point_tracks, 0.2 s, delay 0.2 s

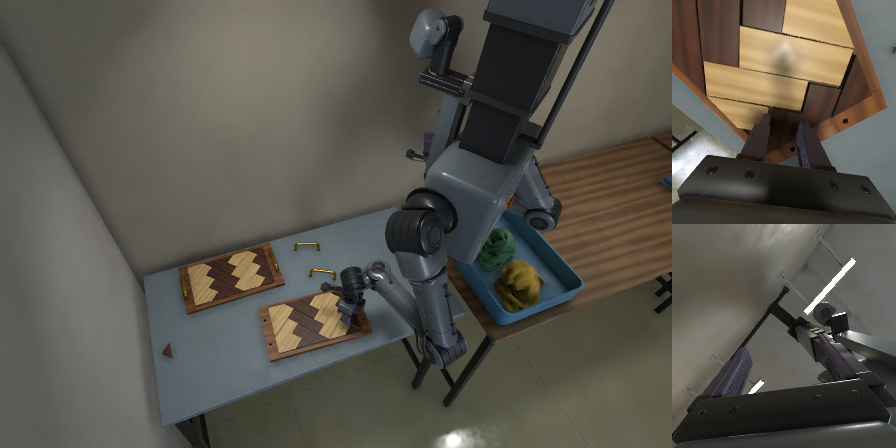R 309 -308 1301, -18 -64 -75, -51 71 -49, 94. L 45 308 1420, -3 66 75, 46 -66 60, 38. Camera 1305, 4 -66 -75
0: (434.9, 153.2, 1.391)
1: (442.0, 112.8, 1.329)
2: (427.5, 134.7, 1.274)
10: (350.3, 295.4, 1.330)
11: (352.0, 307.6, 1.438)
12: (344.4, 321.1, 1.403)

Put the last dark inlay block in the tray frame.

0: (435.0, 153.1, 1.391)
1: (442.0, 112.8, 1.329)
2: (427.5, 134.7, 1.274)
10: (350.6, 295.1, 1.332)
11: (352.0, 307.9, 1.438)
12: (345.0, 320.2, 1.406)
